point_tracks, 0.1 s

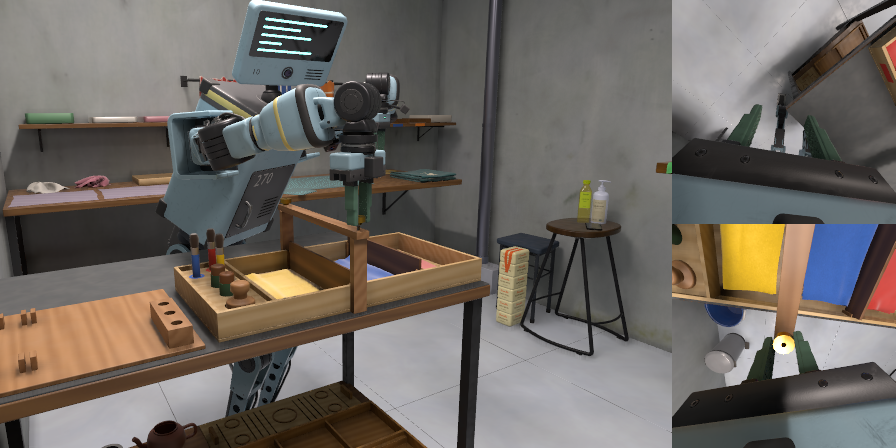R 42 -13 938, 1 98 22, 62 -18 76, 27. L 131 -230 1605, 1 98 21, -41 20 -89, 60. Base. Camera 377, -1 -98 -21
0: (357.3, 151.2, 0.912)
1: (350.0, 218.4, 0.920)
2: (364.9, 214.1, 0.956)
10: (376.6, 112.3, 1.580)
11: (371.8, 151.8, 1.570)
12: (380.4, 150.0, 1.641)
base: (0.000, 0.000, 0.000)

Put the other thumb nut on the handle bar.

0: (357.2, 153.0, 0.912)
1: (350.5, 219.9, 0.922)
2: (364.3, 215.9, 0.955)
